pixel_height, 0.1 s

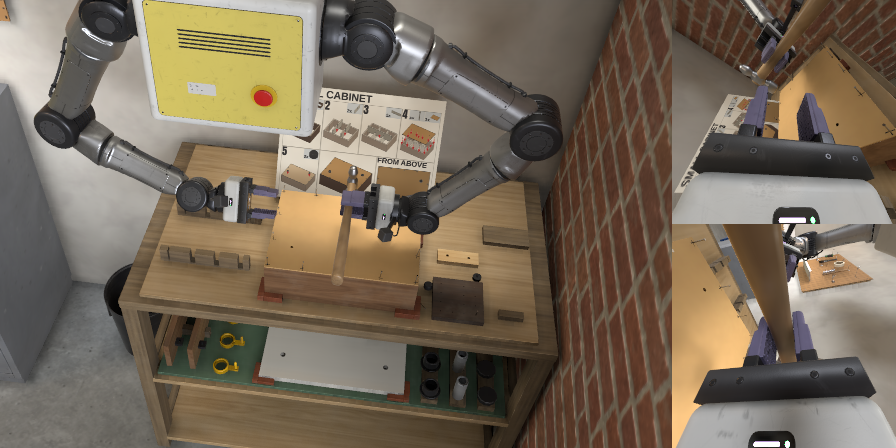R 85 1146 1148, -99 0 12, 0 -100 0, 23. L -83 1153 1146, 99 0 -12, -6 87 -50, 39. Base. Camera 1416, 4 73 69, 100 -5 0

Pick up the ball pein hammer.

R346202272500500500477 L280207269518500498504 B500500500
